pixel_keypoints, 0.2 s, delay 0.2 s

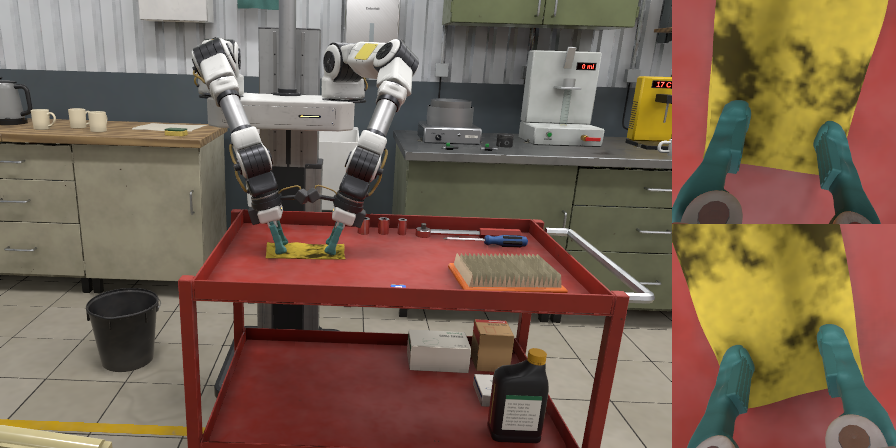R -124 44 1257, 27 92 28, 2 29 -96, 44. L -9 45 1263, -35 89 28, 3 -29 96, 44. Camera 1252, 3 -96 -29

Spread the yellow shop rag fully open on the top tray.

R429452514445521508444531520 L513455514494521506493530521
